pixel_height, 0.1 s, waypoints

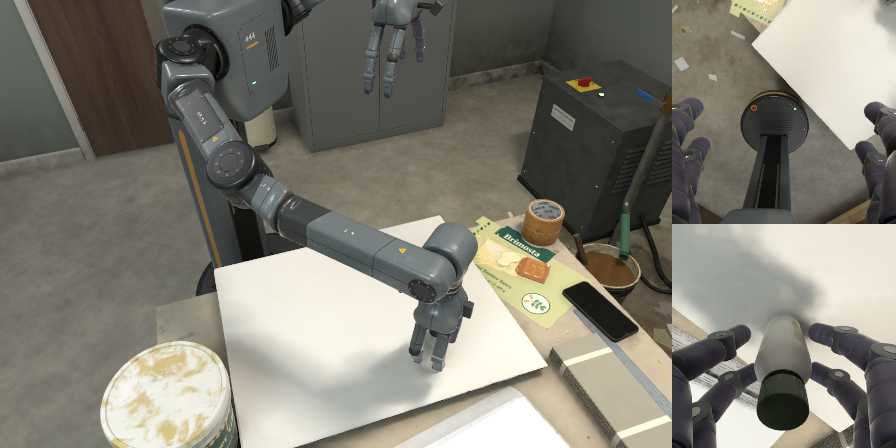R 158 866 601, 0 100 0, 47 0 88, 54, tips 22 -41 176, 22 33 176, -22 33 176, -22 -34 176. L 104 473 1026, 0 100 0, -47 0 -88, 151, tips 22 88 176, 22 -88 176, -22 -88 176, -22 88 176. Camera 967, -3 66 75, 100 5 0

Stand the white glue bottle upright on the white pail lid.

R435344101500500500487t500507500i500492500m500492500r500508500 L395069494
